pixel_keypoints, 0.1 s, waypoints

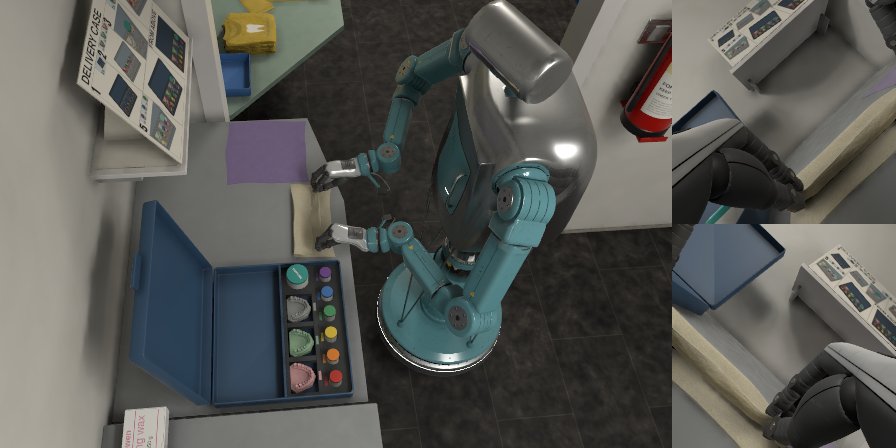R -54 -104 1759, -66 49 57, -73 -25 -63, 0, tips 14 36 125, 21 50 126, 4 49 126. L -38 57 1658, -67 38 64, 74 39 54, 0, tips 15 -40 126, 22 -51 126, 4 -49 126. Base. Camera 1454, 4 -54 -84

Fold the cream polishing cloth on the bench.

R508410499483445499478442499t501503498i500502499m500505499 L515505499t500496498i499497500m500494499 B500500500
